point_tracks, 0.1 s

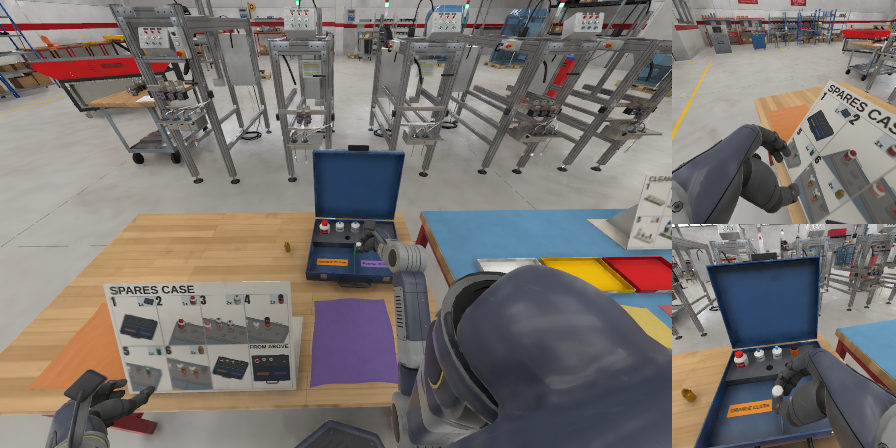R 79 71 717, -57 36 74, 45 -62 65, 9, tips 15 34 124, 23 59 125, 6 57 125, -10 43 56, -22 42 50. L -369 302 404, 3 22 97, 100 3 -4, 39, tips 15 -20 124, 24 -74 126, 6 -74 125, -10 -40 66, -22 -39 59. Base. Head -32 42. Camera 704, 0 -74 -67
0: (387.4, 232.9, 0.629)
1: (357.8, 248.4, 0.708)
2: (361.3, 242.1, 0.727)
3: (0.015, 0.034, 0.124)
4: (0.023, 0.059, 0.125)
5: (0.006, 0.057, 0.125)
6: (-0.010, 0.043, 0.056)
7: (-0.022, 0.042, 0.050)
10: (45.0, 437.7, 0.287)
11: (146.5, 391.5, 0.403)
12: (115.0, 389.6, 0.405)
13: (0.015, -0.020, 0.124)
14: (0.024, -0.074, 0.126)
15: (0.006, -0.074, 0.125)
16: (-0.010, -0.040, 0.066)
17: (-0.022, -0.039, 0.059)
base: (0.000, 0.000, 0.000)
head: (-0.560, 0.734)

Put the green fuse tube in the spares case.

0: (394.1, 226.5, 0.657)
1: (365.9, 241.5, 0.739)
2: (368.0, 237.5, 0.752)
3: (0.017, 0.045, 0.121)
4: (0.022, 0.051, 0.122)
5: (0.006, 0.054, 0.124)
7: (-0.021, 0.041, 0.051)
10: (45.4, 437.3, 0.288)
11: (146.7, 391.2, 0.404)
12: (115.2, 389.4, 0.406)
13: (0.015, -0.021, 0.124)
16: (-0.010, -0.040, 0.065)
17: (-0.021, -0.039, 0.059)
